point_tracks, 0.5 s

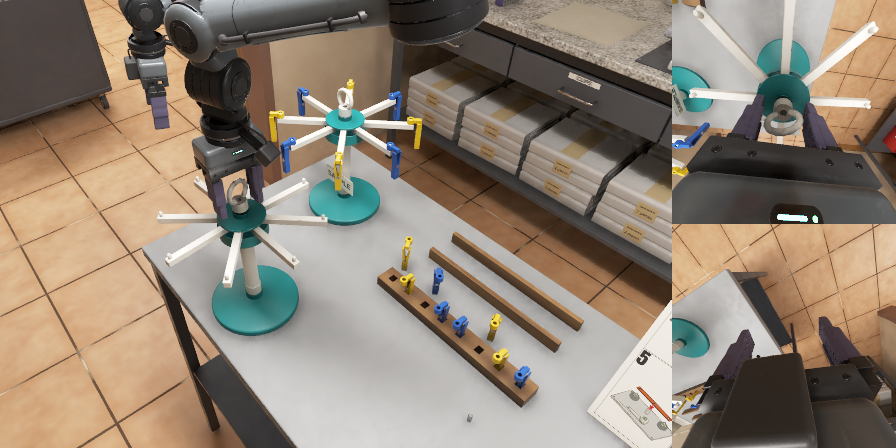R -369 -235 1093, -8 75 65, -39 -63 67, 94. L -155 -37 838, 0 74 68, -80 40 -44, 54. Base. Camera 1594, 0 -73 -68
0: (147.8, 53.4, 1.015)
1: (161.1, 123.0, 1.055)
2: (152.0, 96.4, 1.132)
10: (227.0, 135.7, 0.757)
11: (216.4, 209.0, 0.822)
12: (257.6, 191.1, 0.854)
base: (0.000, 0.000, 0.000)

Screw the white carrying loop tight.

0: (148.3, 53.7, 1.016)
1: (161.6, 123.3, 1.056)
2: (152.4, 96.7, 1.132)
10: (227.4, 136.1, 0.758)
11: (226.0, 209.2, 0.823)
12: (249.6, 191.4, 0.855)
